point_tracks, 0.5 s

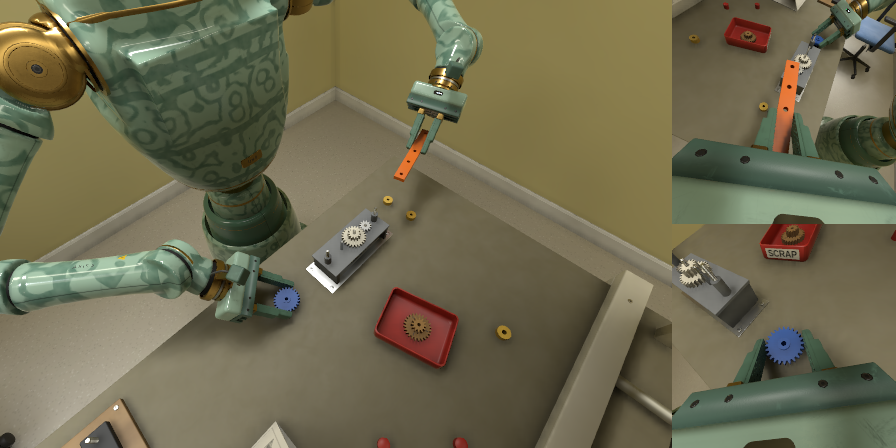R -98 145 593, 77 36 53, 2 82 -58, 50. L 176 -168 658, -37 92 14, -88 -39 28, 21. Base. Camera 588, 0 -58 -82
0: (224.9, 282.2, 0.529)
1: (285.8, 281.2, 0.613)
2: (283.0, 315.9, 0.573)
10: (440.0, 90.1, 0.641)
11: (407.8, 141.9, 0.664)
12: (426.0, 148.1, 0.653)
base: (0.000, 0.000, 0.000)

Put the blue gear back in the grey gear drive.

0: (213.7, 258.3, 0.468)
1: (282.5, 262.8, 0.550)
2: (280.1, 294.6, 0.515)
10: (440.0, 90.1, 0.641)
11: (409.1, 142.3, 0.663)
12: (424.6, 147.6, 0.653)
